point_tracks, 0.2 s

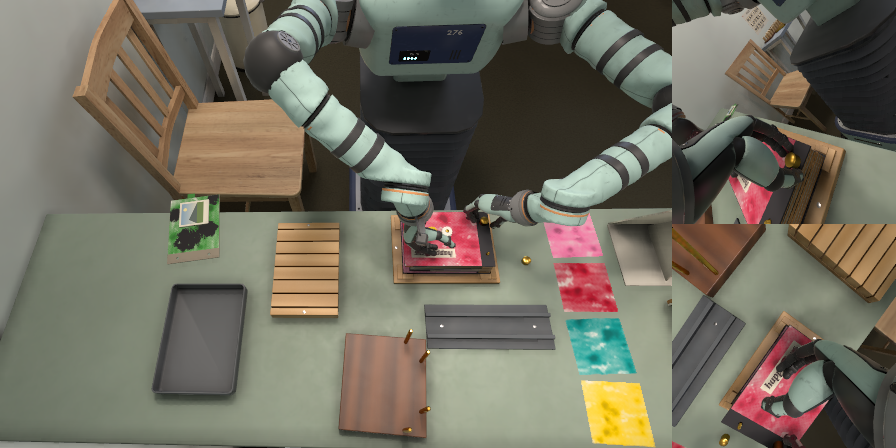R 210 46 850, 83 41 38, -51 26 82, 36, tips 13 15 105, 20 63 105, 5 63 106. L 313 -7 892, 6 45 89, 88 40 -26, 26, tips 12 -20 105, 20 -58 105, 6 -59 105. Base. Camera 883, -5 -45 -89
0: (393.4, 221.4, 0.804)
1: (450.0, 242.8, 0.827)
2: (430.1, 248.8, 0.873)
3: (0.013, 0.015, 0.105)
4: (0.020, 0.063, 0.105)
5: (0.005, 0.063, 0.106)
10: (499.8, 190.1, 0.785)
11: (494.1, 223.9, 0.886)
12: (473.0, 215.1, 0.898)
13: (0.012, -0.020, 0.105)
14: (0.020, -0.058, 0.105)
15: (0.006, -0.059, 0.105)
base: (0.000, 0.000, 0.000)

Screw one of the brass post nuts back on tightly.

0: (393.2, 222.4, 0.808)
1: (450.8, 243.3, 0.828)
2: (429.1, 249.9, 0.879)
4: (0.020, 0.064, 0.105)
5: (0.006, 0.076, 0.107)
10: (500.0, 190.3, 0.785)
11: (494.8, 219.5, 0.891)
12: (472.5, 219.6, 0.894)
